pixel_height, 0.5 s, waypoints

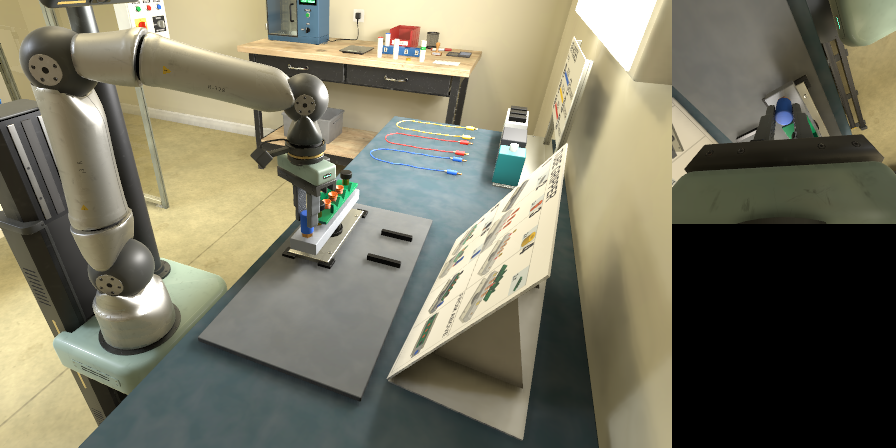R -46 412 670, 0 100 0, -68 0 73, 23. Camera 529, 1 54 84, 100 -2 0

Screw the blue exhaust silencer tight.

R306216117500625500488
